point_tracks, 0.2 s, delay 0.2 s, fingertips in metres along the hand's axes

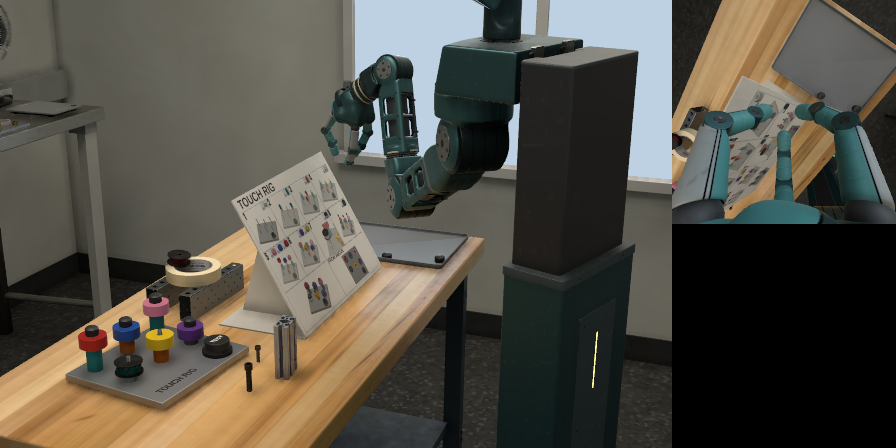R 23 -158 2133, -14 79 59, 92 33 -23, 33, tips 0 -25 152, 21 12 152, -22 13 152. Base. Camera 780, -1 -95 -31
0: (353.3, 105.9, 2.062)
1: (334.4, 148.7, 2.139)
2: (356.3, 156.1, 2.127)
3 thumb: (0.000, -0.025, 0.152)
4 index: (0.021, 0.012, 0.152)
5 middle: (-0.022, 0.013, 0.152)
base: (0.000, 0.000, 0.000)

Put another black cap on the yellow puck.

0: (376.2, 130.7, 2.134)
1: (361.6, 177.8, 2.194)
2: (384.3, 180.8, 2.185)
